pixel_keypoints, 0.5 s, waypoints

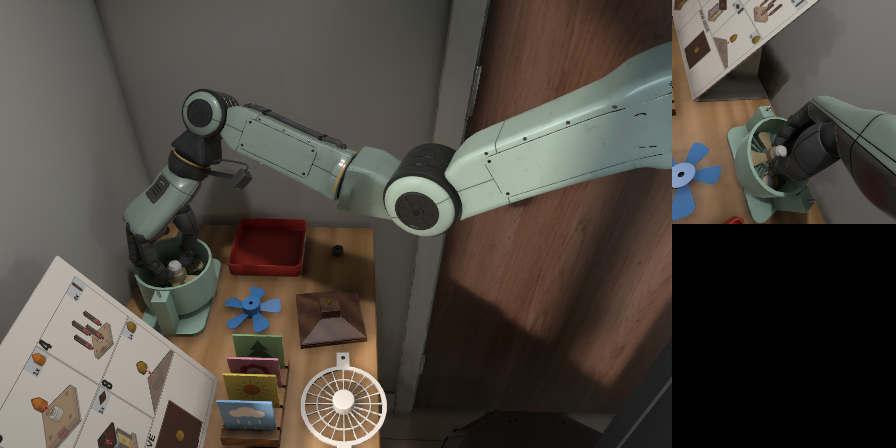R -273 66 832, 0 75 67, -80 40 -45, 15, tips 19 37 149, 31 72 151, 8 72 150, -14 51 69. Base. Camera 1426, 0 -76 -65

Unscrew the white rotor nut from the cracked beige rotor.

R321475502344552499333561504t500506499i499495498m500497499r500500500 B500500500
